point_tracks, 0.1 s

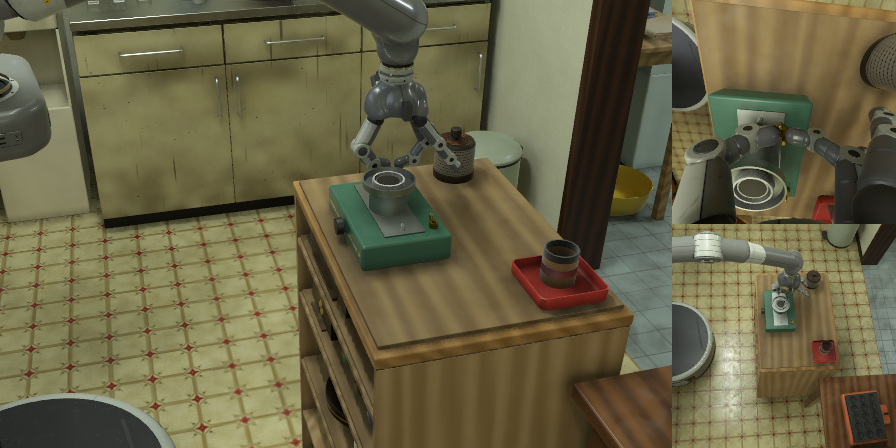R 106 -104 1556, 0 86 51, 96 -15 25, 7, tips 0 -18 158, 30 113 166, 0 12 160, -30 113 167. Camera 803, 0 -86 -51
0: (394.4, 106.7, 1.494)
1: (385.3, 167.7, 1.553)
2: (399.0, 165.8, 1.559)
3: (0.000, -0.018, 0.158)
4: (0.030, 0.113, 0.166)
5: (0.000, 0.012, 0.160)
6: (-0.030, 0.113, 0.167)

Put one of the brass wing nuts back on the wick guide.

0: (381.1, 106.6, 1.487)
1: (374.4, 167.8, 1.546)
2: (384.4, 166.2, 1.552)
3: (0.000, -0.014, 0.156)
4: (0.030, 0.105, 0.171)
5: (0.000, 0.008, 0.158)
6: (-0.030, 0.112, 0.168)
